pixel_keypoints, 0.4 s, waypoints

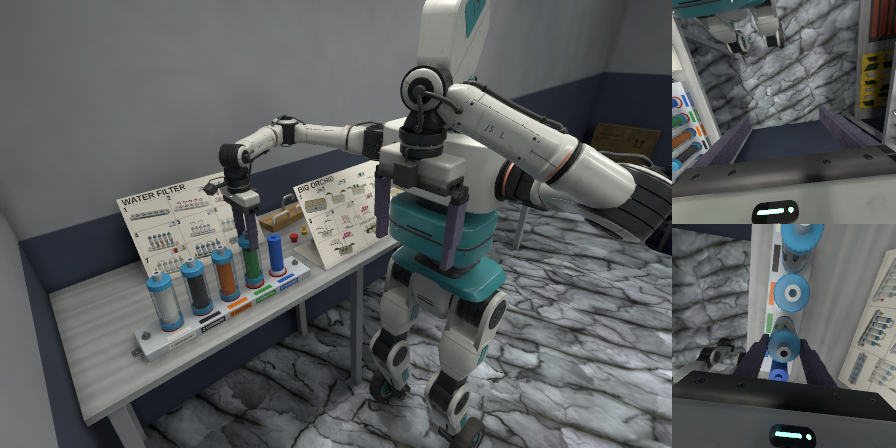R -257 52 1032, 3 88 48, -67 -34 66, 56. L 133 36 616, 2 88 48, 66 34 -67, 128. Base. Camera 1516, -2 -88 -48

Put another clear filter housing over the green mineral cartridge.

R406474504418535507407522500 L581434500 B500500500
